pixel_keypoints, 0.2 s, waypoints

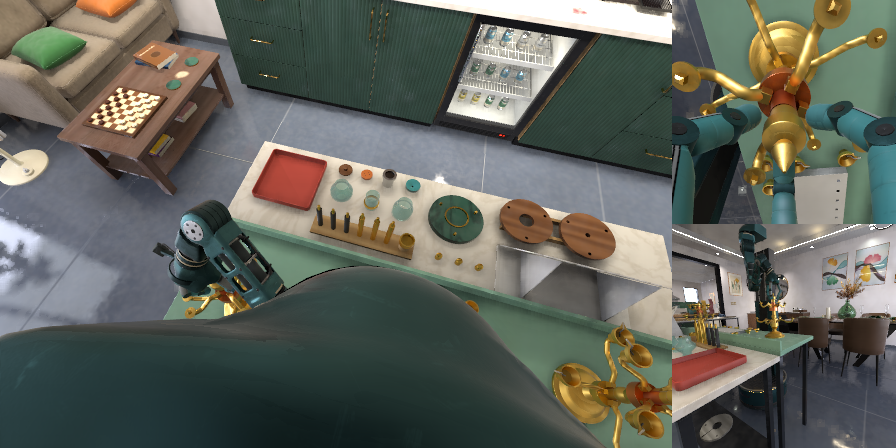R -283 140 695, 0 46 89, 81 -53 27, 40, tips 0 -29 152, 24 14 152, -24 14 152. Base. Camera 1719, 0 -46 -89

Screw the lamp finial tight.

R360561500372596502392576499t500501500i499499500m500501500 B500500500
